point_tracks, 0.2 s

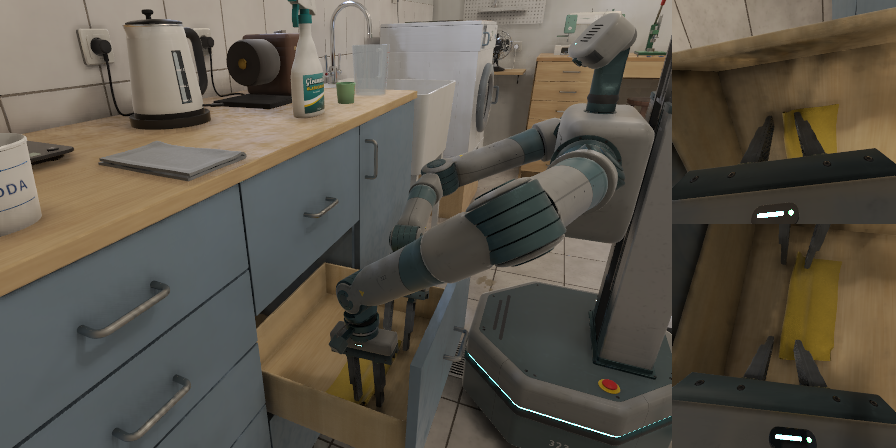R 150 296 1051, -10 99 -3, -90 -8 44, 38. L 70 367 904, 10 92 37, -90 -8 44, 39. Camera 1085, -2 -91 -41
0: (400.0, 293.8, 1.055)
1: (406.8, 344.5, 1.039)
2: (384.5, 339.8, 1.064)
10: (363.7, 349.5, 0.859)
11: (355.4, 391.6, 0.917)
12: (380.9, 398.6, 0.891)

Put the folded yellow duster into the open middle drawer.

0: (397.2, 293.6, 1.058)
1: (402.9, 343.9, 1.043)
2: (382.8, 339.7, 1.066)
10: (360.5, 349.1, 0.863)
11: (353.5, 391.3, 0.919)
12: (376.7, 397.8, 0.895)
